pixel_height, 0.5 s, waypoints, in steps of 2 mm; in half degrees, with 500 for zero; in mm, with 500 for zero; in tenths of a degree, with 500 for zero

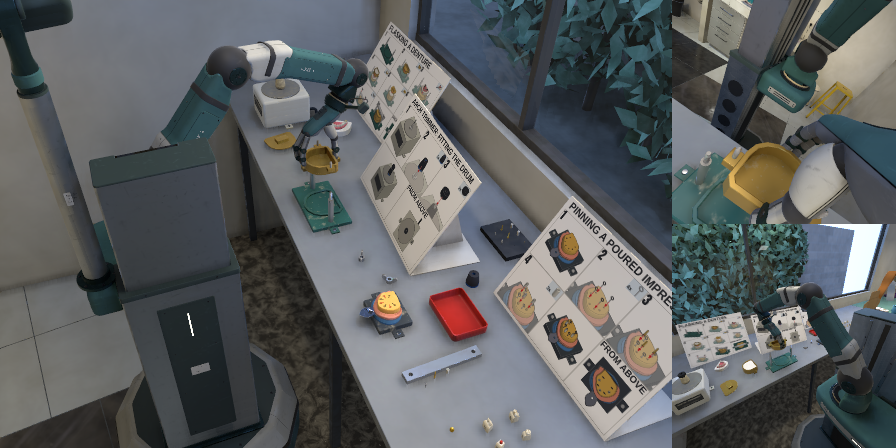R -40 978 1394, 6 98 -16, -94 0 -34, 74, tips 16 4 125, 21 93 126, 4 93 125. Base. Camera 1940, 0 66 75, 100 0 0

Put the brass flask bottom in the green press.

R318155482500500500485t502537495i499475499m501486498 B484500500
